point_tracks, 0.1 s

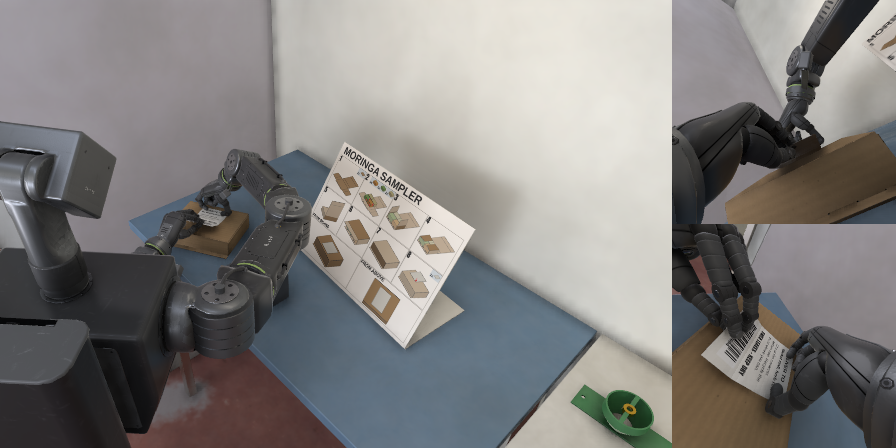R -327 -29 1416, -4 79 61, -91 -28 30, 25, tips 13 13 91, 13 65 91, 5 37 63, -8 34 56, -18 33 50. L -351 -5 1343, 48 -12 87, -10 98 19, 0, tips 12 -33 104, 20 -41 105, 5 -42 105, -9 -36 47, -18 -35 43. Base. Camera 1709, 4 -79 -62
0: (209.1, 174.6, 1.343)
1: (220.8, 214.7, 1.409)
2: (206.7, 210.0, 1.423)
3: (0.013, 0.013, 0.091)
4: (0.013, 0.065, 0.091)
5: (0.005, 0.037, 0.063)
6: (-0.008, 0.034, 0.056)
7: (-0.018, 0.033, 0.050)
10: (161.6, 226.9, 1.238)
11: (197.3, 224.8, 1.345)
12: (197.7, 217.2, 1.341)
13: (0.012, -0.033, 0.104)
14: (0.020, -0.041, 0.105)
15: (0.005, -0.042, 0.105)
16: (-0.009, -0.036, 0.047)
17: (-0.018, -0.035, 0.043)
base: (0.000, 0.000, 0.000)

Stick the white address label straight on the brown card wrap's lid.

0: (208.9, 176.9, 1.347)
1: (220.7, 216.7, 1.413)
2: (206.6, 212.0, 1.427)
4: (0.013, 0.066, 0.092)
10: (161.5, 224.7, 1.236)
11: (197.3, 222.8, 1.343)
12: (197.7, 215.1, 1.339)
13: (0.012, -0.032, 0.104)
14: (0.020, -0.042, 0.105)
15: (0.005, -0.043, 0.105)
16: (-0.009, -0.035, 0.047)
17: (-0.018, -0.034, 0.043)
